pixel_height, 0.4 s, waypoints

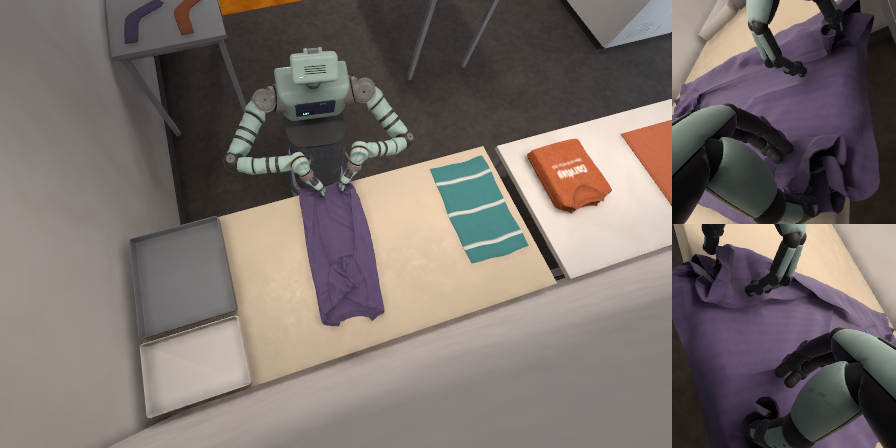R -51 1399 677, -2 100 2, 77 3 -64, 43, tips 12 12 104, 18 67 105, 4 67 105. L 81 1398 713, 1 100 2, 50 -2 87, 43, tips 13 -12 104, 18 -67 106, 3 -67 105. Base. Camera 1430, 2 94 34, 100 -3 0

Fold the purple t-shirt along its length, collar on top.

R308188077498510498502t500499500i500501500m500501500 L347179077497486501502t500501500i500499500m500499500 B500500500
